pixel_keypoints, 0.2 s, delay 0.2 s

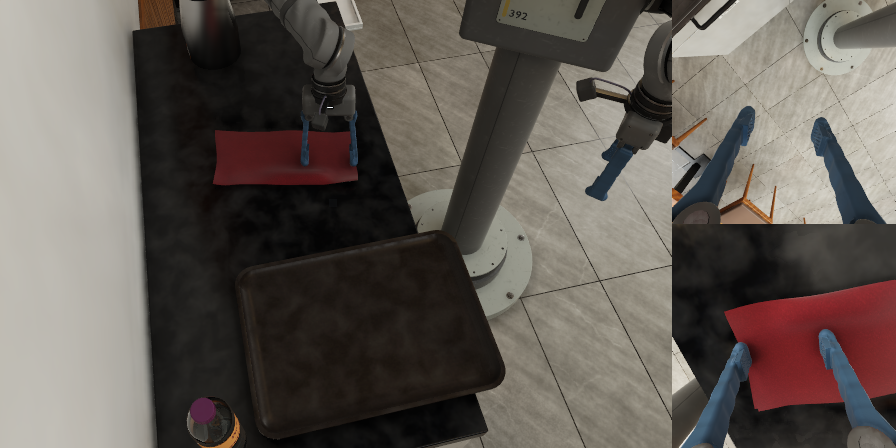R -14 -140 1199, 0 69 72, -100 -1 0, 85. L 448 -85 952, -1 53 85, 52 -73 45, 71. Camera 1865, 0 -53 -85

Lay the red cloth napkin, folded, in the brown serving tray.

R492329502
